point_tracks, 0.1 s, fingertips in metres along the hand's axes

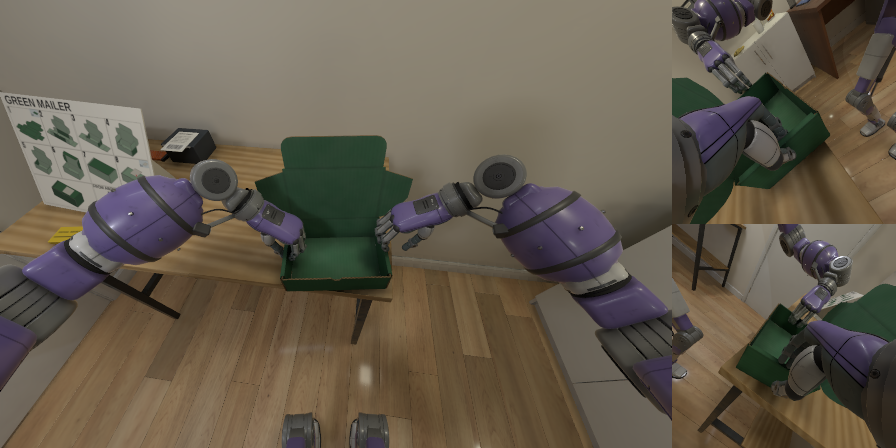R 134 48 496, -15 61 78, -99 -7 -14, 31, tips 15 24 124, 21 69 125, 4 69 125, -12 70 122. L -109 68 519, 0 61 79, -99 -13 11, 3, tips 18 -35 124, 22 -53 125, 8 -51 124, -12 -48 120. Base. Head 0 52. Camera 1307, 0 -62 -79
0: (419.6, 208.8, 0.403)
1: (406.2, 245.2, 0.499)
2: (384.5, 243.8, 0.493)
3 thumb: (0.015, 0.024, 0.124)
4 index: (0.021, 0.069, 0.125)
5 middle: (0.004, 0.069, 0.125)
6 ring: (-0.012, 0.070, 0.122)
10: (277.1, 220.3, 0.424)
11: (283.2, 251.8, 0.520)
12: (292.6, 253.2, 0.518)
13 thumb: (0.018, -0.035, 0.124)
14 index: (0.022, -0.053, 0.125)
15 middle: (0.008, -0.051, 0.124)
16 ring: (-0.012, -0.048, 0.120)
base: (0.000, 0.000, 0.000)
head: (-0.001, 0.908)

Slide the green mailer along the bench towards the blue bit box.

0: (417.6, 211.3, 0.410)
1: (405.8, 246.8, 0.506)
2: (383.9, 245.6, 0.500)
4 index: (0.020, 0.070, 0.126)
10: (277.8, 223.4, 0.431)
11: (284.0, 254.3, 0.527)
12: (292.2, 255.6, 0.525)
13 thumb: (0.021, -0.076, 0.101)
14 index: (0.018, -0.030, 0.112)
15 middle: (0.005, -0.040, 0.118)
16 ring: (-0.011, -0.045, 0.119)
head: (0.000, 0.907)
